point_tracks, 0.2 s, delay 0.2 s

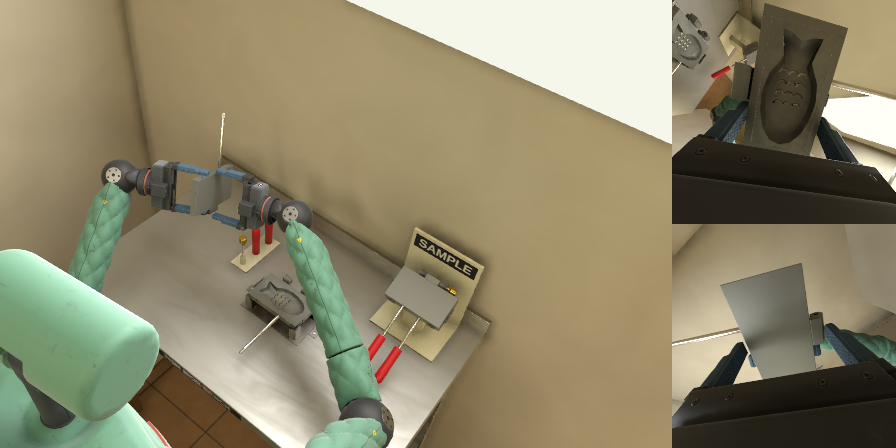R -289 -73 1484, -92 -28 27, -16 91 39, 110. L -327 -78 1458, 98 18 -4, 15 -91 -39, 92. Camera 1348, 10 -69 -72
0: (261.6, 206.9, 1.451)
1: (221.2, 169.0, 1.458)
2: (216.7, 217.3, 1.509)
10: (153.8, 182.3, 1.463)
11: (202.8, 169.6, 1.436)
12: (199.9, 212.0, 1.480)

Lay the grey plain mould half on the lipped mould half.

0: (258.9, 206.2, 1.453)
1: (218.7, 168.5, 1.461)
2: (214.2, 216.6, 1.511)
10: (153.7, 182.3, 1.463)
11: (202.5, 171.3, 1.437)
12: (200.1, 209.9, 1.478)
